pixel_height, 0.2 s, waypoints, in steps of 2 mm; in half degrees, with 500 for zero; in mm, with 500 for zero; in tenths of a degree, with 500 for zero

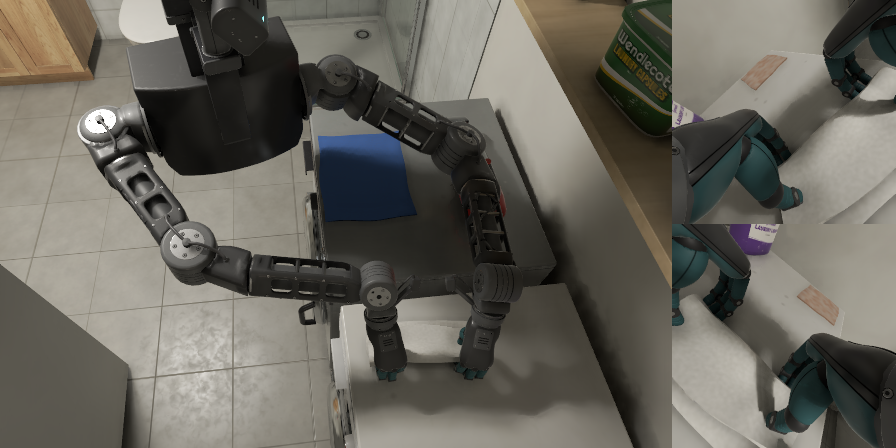R 127 1006 300, 0 99 11, 25 11 -96, 36, tips 15 11 124, 21 61 126, 4 63 125, -13 61 122. L 282 1005 300, 0 100 9, 17 -9 98, 36, tips 15 -11 124, 21 -63 126, 4 -61 126, -13 -60 122. Base. Camera 1873, 1 84 54, 100 -1 0

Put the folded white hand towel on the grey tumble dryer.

R387356432499500500493t501502500i500494499m500495500r500495500 L459357432500500500492t500498500i500506500m500506500r500505500 B500500500
